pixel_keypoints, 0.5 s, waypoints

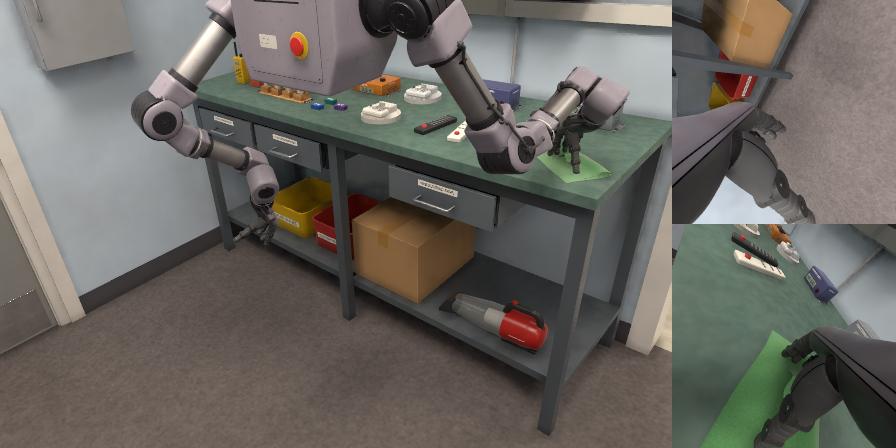R 595 -167 1355, 9 85 53, -12 -52 85, 96, tips 14 -11 123, 26 104 125, 5 107 125, -16 107 122, -39 100 104. L -245 45 1515, -62 69 37, -55 -5 -83, 96, tips 15 12 123, 26 -105 124, 5 -106 125, -16 -106 122, -40 -102 103. Base. Camera 1486, -8 -86 -51

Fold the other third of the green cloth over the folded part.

R733339501747413510704397492t501500500i500501500m500497501r500499500l499501499 L439478500402521500429522500 B500500500
